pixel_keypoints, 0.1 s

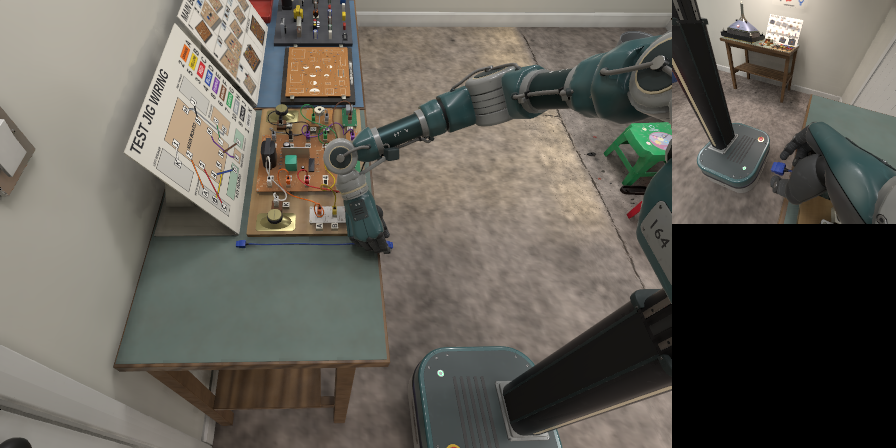R 114 39 902, 46 50 74, 2 82 -57, 14, tips 15 26 124, 15 68 125, 6 43 74, -10 40 66, -21 39 60. Base. Camera 1550, 1 -57 -82

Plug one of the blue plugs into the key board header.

R527484500548514502550537498t500500500i500499500m500501500r500500500l501500499 B500500500
